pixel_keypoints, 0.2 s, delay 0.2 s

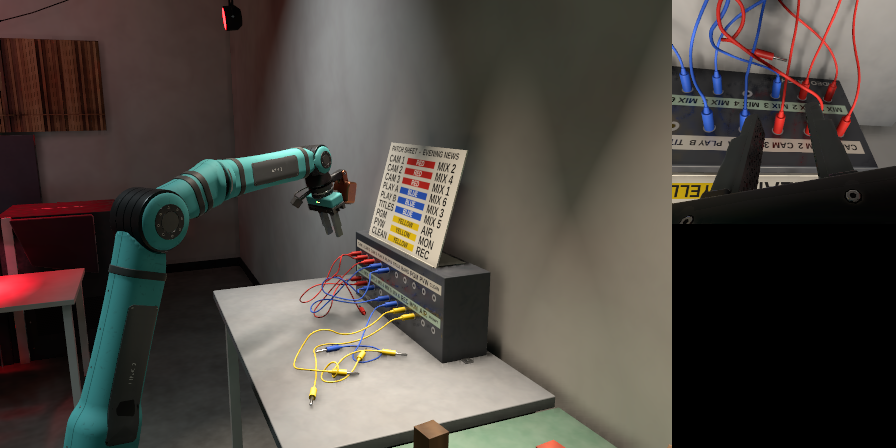R -6 21 1573, 26 88 40, -66 -14 74, 34. Camera 604, -1 -98 -20

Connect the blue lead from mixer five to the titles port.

R494487504520534506512529505
